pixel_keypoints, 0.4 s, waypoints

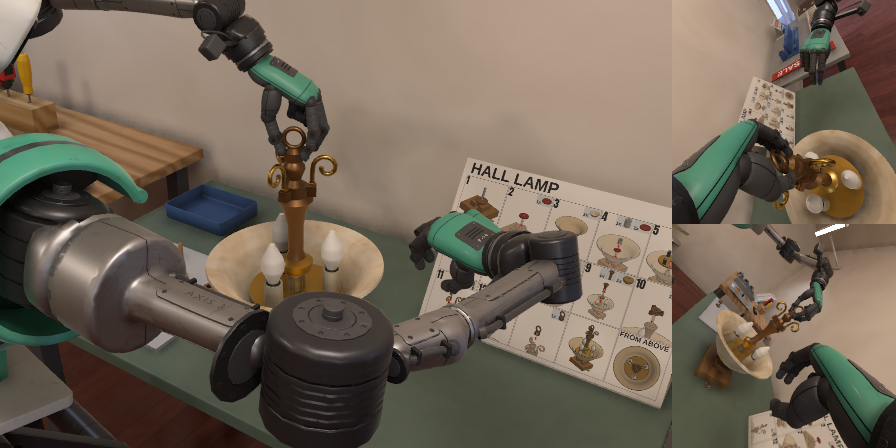R 132 62 972, -11 44 89, -62 -73 29, 28, tips 15 25 124, 24 68 125, 6 69 125, -10 40 66, -21 39 60. L -63 -112 1093, -1 88 47, -99 -8 14, 20, tips 14 -29 124, 24 -65 126, 5 -63 125, -10 -43 55, -22 -42 51. Base. Camera 1504, 1 -88 -47

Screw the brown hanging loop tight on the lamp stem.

R622508499612590498586546499t500500500i500500500m500500500r500500500l500500500 L455268498439387494473386502t501507500i500493499m501492499r500501502l500501501 B500500500
